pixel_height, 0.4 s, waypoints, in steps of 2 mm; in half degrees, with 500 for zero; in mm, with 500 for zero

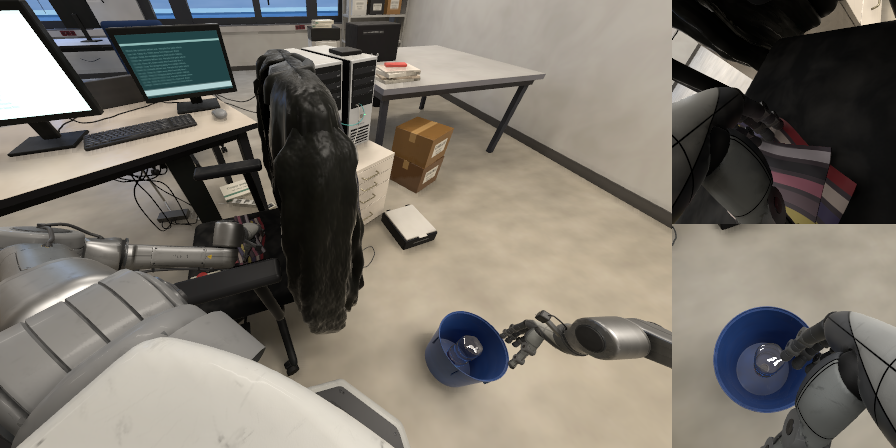R 489 700 189, -46 86 -23, 53 47 71, 91, tips 10 -3 134, 25 105 136, 7 105 136, -11 105 132. L -322 696 552, -19 98 4, -16 1 -99, 104, tips 8 15 131, 25 -117 133, 6 -111 135, -12 -112 132. Camera 1177, 0 72 70, 100 0 0

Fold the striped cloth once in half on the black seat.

R508347239500500500501t500500500i500500500m500500500r500500500 L253245242499500500479t500478505i500513504m500507501r500506500
